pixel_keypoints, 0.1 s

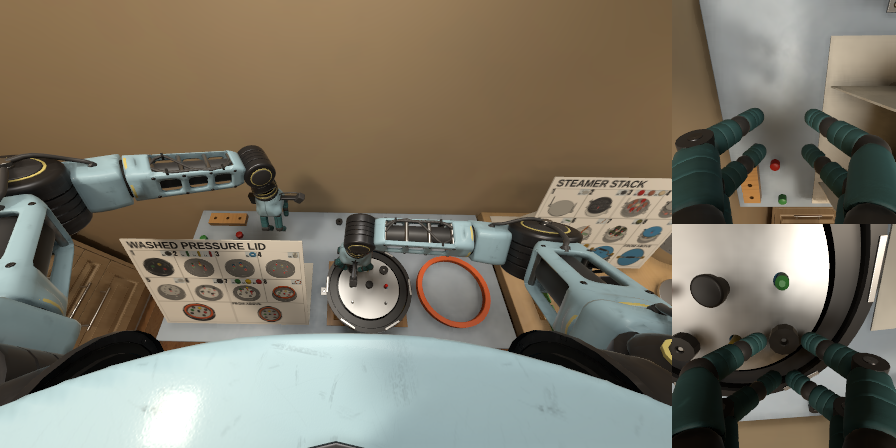R 52 114 669, 0 42 91, -99 -11 5, 29, tips 19 -22 131, 19 23 131, -19 9 127, -19 -10 127. L -171 -12 666, 0 49 87, -3 87 -49, 34, tips 18 25 131, 19 -25 131, -19 -25 131, -19 25 131. Base. Head 0 60. Camera 730, 0 -49 -87

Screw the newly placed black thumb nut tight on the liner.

R517535500521549511504562486t500499500i500501500m500510503r500491503 L432456501441502504443483497t500501500i500500500m500500500r500500500 B500500500
